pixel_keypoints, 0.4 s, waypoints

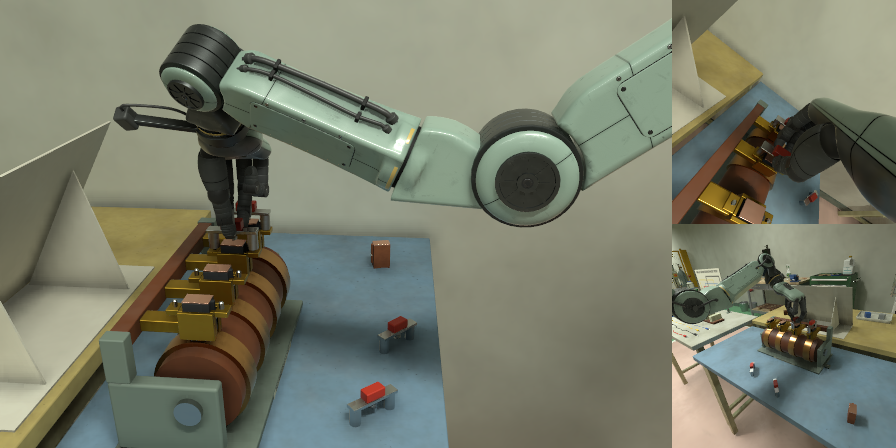R -144 -4 836, 1 91 41, 10 -41 91, 11, tips 20 41 148, 31 71 150, 8 70 149, -13 52 67. Base. Camera 1332, -1 -92 -38

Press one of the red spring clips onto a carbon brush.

R389373502394502508398493496t502516495i498491497m499493497r500500500
